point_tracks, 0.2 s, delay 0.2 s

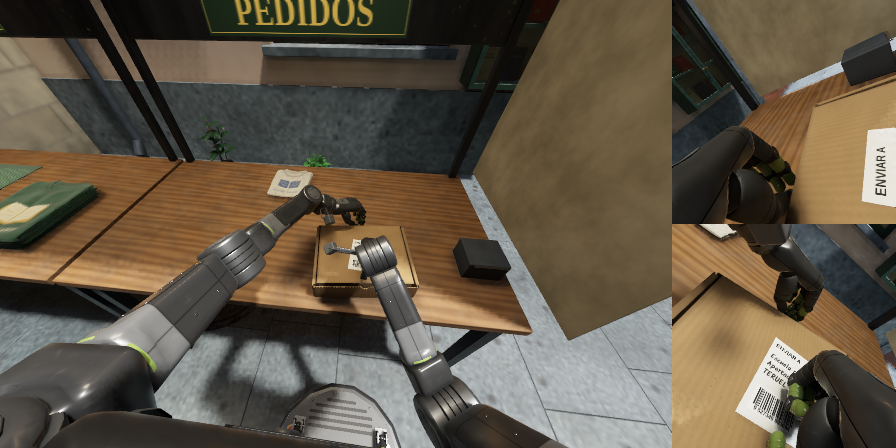R 87 123 680, -1 69 73, 20 -71 67, 8, tips 16 16 107, 20 35 72, 6 43 74, -10 40 66, -21 39 60. L 81 0 807, 37 63 69, -83 55 -5, 2, tips 14 -39 124, 21 -56 125, 4 -56 125, -13 -57 122, -27 -58 109. Base. Camera 1463, 0 -70 -72
0: (368.4, 238.6, 0.593)
1: (363.3, 267.6, 0.670)
2: (364.3, 259.9, 0.689)
3: (0.016, 0.016, 0.107)
4: (0.020, 0.035, 0.072)
5: (0.006, 0.043, 0.074)
6: (-0.010, 0.040, 0.066)
7: (-0.021, 0.039, 0.060)
10: (346.2, 199.9, 0.725)
11: (354.9, 224.8, 0.806)
12: (360.0, 221.4, 0.807)
13: (0.014, -0.039, 0.124)
14: (0.021, -0.056, 0.125)
15: (0.004, -0.056, 0.125)
16: (-0.013, -0.057, 0.122)
17: (-0.027, -0.058, 0.109)
base: (0.000, 0.000, 0.000)

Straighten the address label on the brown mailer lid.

0: (368.6, 236.9, 0.599)
1: (363.6, 265.6, 0.678)
2: (364.6, 258.3, 0.696)
3: (0.016, 0.017, 0.106)
10: (346.5, 201.4, 0.720)
11: (355.1, 226.4, 0.802)
12: (360.5, 222.8, 0.803)
13: (0.016, -0.037, 0.124)
15: (0.004, -0.055, 0.126)
